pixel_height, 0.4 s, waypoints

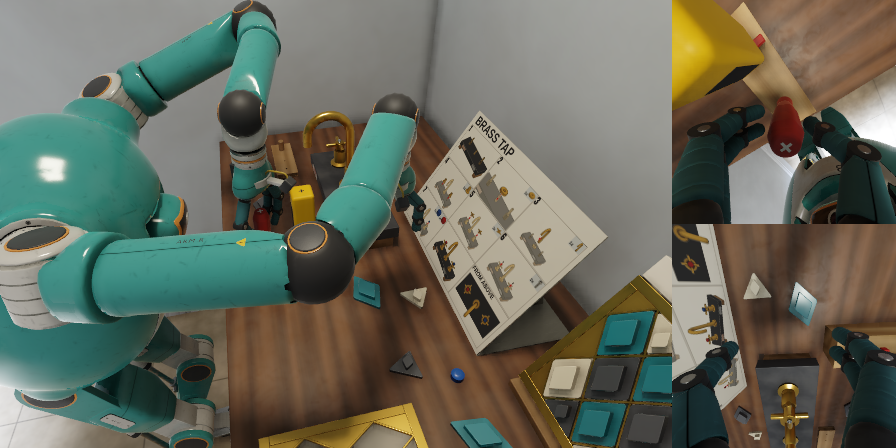R 86 541 610, 0 100 0, -97 0 -22, 104, tips 0 -61 146, 12 60 147, -12 60 147. L -156 535 620, -1 100 0, -44 0 -90, 42, tips 0 30 145, 12 -29 146, -12 -29 146. Base. Camera 692, -1 65 76, 100 2 0

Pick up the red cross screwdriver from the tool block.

R386229151t500500500i500500500m500500499 L260225159501500501497t500496500i500502500m500502500 B500500500
